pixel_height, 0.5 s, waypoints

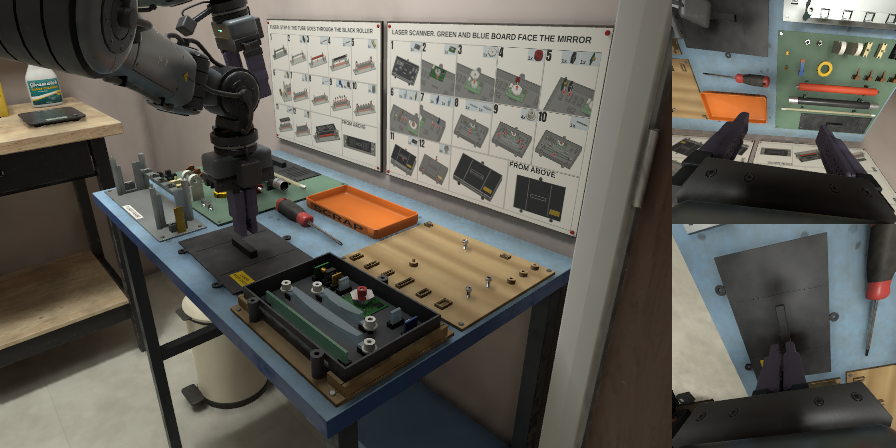R -156 327 727, 0 100 0, 80 0 60, 8. L -164 149 957, 16 98 10, -53 0 85, 94. Base. Camera 385, -1 41 91, 100 3 0

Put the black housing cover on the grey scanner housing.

R241222053500500500501 L250086235500500500500
